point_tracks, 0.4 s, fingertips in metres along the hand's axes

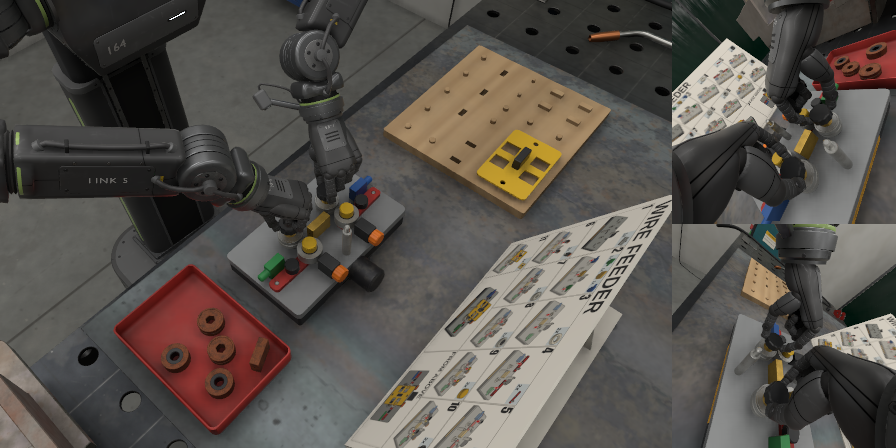R -70 -1 830, -1 58 81, 96 -23 18, 14, tips 14 21 105, 12 58 105, 5 38 53, -8 36 47, -18 35 43. L -11 -55 868, 0 57 82, -38 -76 53, 14, tips 18 -20 104, 17 -57 106, 6 -37 53, -9 -36 47, -18 -35 43. Base. Camera 778, 0 -58 -82
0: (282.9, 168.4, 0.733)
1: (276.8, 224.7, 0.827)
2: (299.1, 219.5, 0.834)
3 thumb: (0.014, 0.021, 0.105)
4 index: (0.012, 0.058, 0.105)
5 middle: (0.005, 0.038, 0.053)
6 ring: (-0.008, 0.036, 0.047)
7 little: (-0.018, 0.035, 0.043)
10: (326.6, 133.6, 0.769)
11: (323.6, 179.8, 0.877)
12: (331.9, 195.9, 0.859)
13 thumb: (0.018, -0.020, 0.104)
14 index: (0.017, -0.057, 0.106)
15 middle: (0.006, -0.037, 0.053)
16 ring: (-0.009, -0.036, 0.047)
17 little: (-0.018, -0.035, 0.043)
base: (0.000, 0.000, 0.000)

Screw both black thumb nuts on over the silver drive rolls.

0: (281.9, 169.0, 0.732)
1: (282.3, 219.4, 0.833)
2: (294.3, 224.4, 0.828)
3 thumb: (0.014, 0.047, 0.095)
4 index: (0.016, 0.034, 0.096)
5 middle: (0.006, 0.038, 0.053)
6 ring: (-0.009, 0.035, 0.047)
10: (325.9, 133.6, 0.768)
11: (329.2, 183.1, 0.872)
12: (324.4, 192.8, 0.861)
13 thumb: (0.019, -0.044, 0.096)
14 index: (0.017, -0.031, 0.094)
17 little: (-0.018, -0.034, 0.044)
